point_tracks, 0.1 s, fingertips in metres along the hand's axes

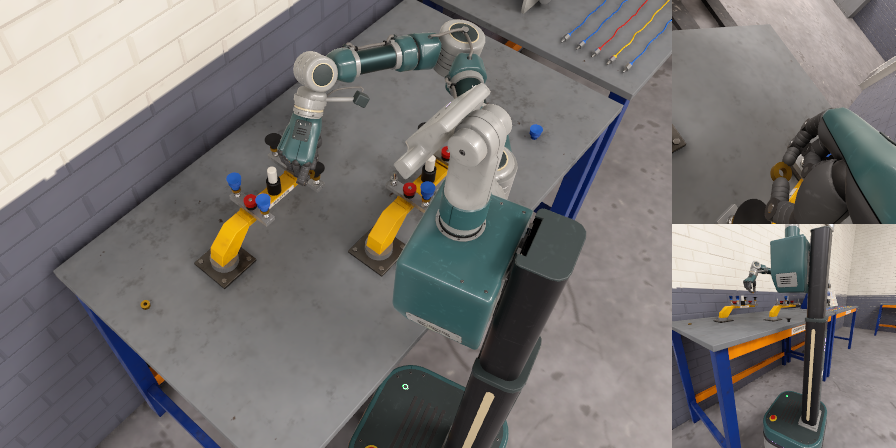R -59 -102 1432, 0 57 82, -32 78 -54, 6, tips 18 32 106, 18 61 108, 7 45 63, -10 43 56, -22 42 51. Base. Camera 2155, -2 -58 -82
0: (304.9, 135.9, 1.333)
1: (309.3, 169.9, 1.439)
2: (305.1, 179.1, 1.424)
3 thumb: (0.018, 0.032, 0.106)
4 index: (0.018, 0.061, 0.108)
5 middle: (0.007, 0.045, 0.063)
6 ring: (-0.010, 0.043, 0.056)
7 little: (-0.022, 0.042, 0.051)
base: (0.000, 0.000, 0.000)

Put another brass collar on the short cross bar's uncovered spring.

0: (331.9, 133.0, 1.342)
1: (332.7, 168.1, 1.446)
2: (332.6, 175.4, 1.434)
3 thumb: (0.018, 0.036, 0.104)
4 index: (0.019, 0.055, 0.105)
5 middle: (0.007, 0.044, 0.063)
7 little: (-0.021, 0.041, 0.052)
